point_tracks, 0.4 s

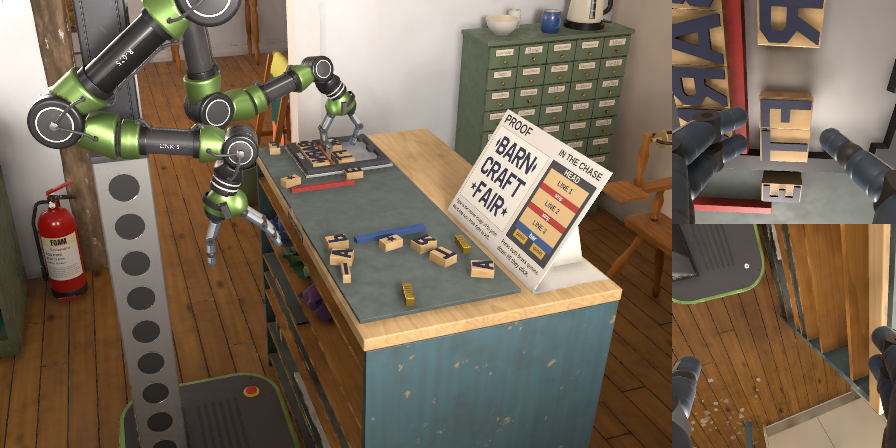R -198 53 1579, 27 83 49, 95 -32 2, 126, tips 0 -75 146, 12 74 147, -12 74 147. L 14 -243 2175, 0 89 46, 96 -13 24, 55, tips 0 36 145, 12 -36 147, -12 -36 147. Base. Camera 876, -1 -89 -47
0: (223.5, 200.4, 1.520)
1: (210.5, 258.6, 1.578)
2: (275.2, 236.7, 1.580)
3: (0.000, -0.075, 0.146)
4: (0.012, 0.074, 0.147)
5: (-0.012, 0.074, 0.147)
10: (339.8, 101.6, 2.119)
11: (351.8, 139.4, 2.184)
12: (327.4, 142.0, 2.166)
13: (0.000, 0.036, 0.145)
14: (0.012, -0.036, 0.147)
15: (-0.012, -0.036, 0.147)
base: (0.000, 0.000, 0.000)

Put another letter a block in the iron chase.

0: (223.5, 200.5, 1.520)
1: (210.5, 258.7, 1.577)
2: (275.2, 236.7, 1.580)
10: (336.3, 102.3, 2.069)
11: (351.1, 142.4, 2.119)
12: (325.9, 141.1, 2.137)
13: (0.000, 0.037, 0.145)
14: (0.012, -0.035, 0.147)
15: (-0.012, -0.035, 0.147)
